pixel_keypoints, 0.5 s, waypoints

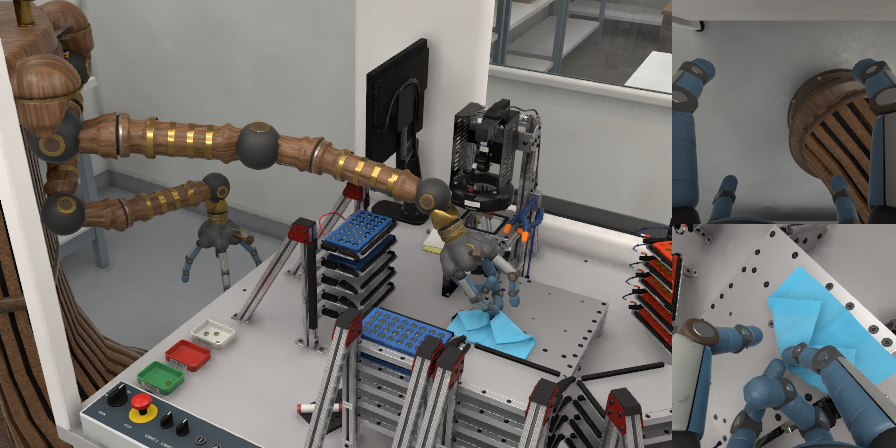R 354 181 1740, 51 85 11, -68 32 66, 2, tips 0 -47 179, 10 0 178, 0 -26 114, -11 0 179. L -333 143 2312, 0 87 50, 23 48 -84, 195, tips 0 110 179, 110 0 179, 0 -110 179, -110 0 179. Camera 1950, -1 -87 -49

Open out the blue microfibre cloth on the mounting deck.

R632558508663623507653627510t500500500i487500492m500500500r513500492 L384518500
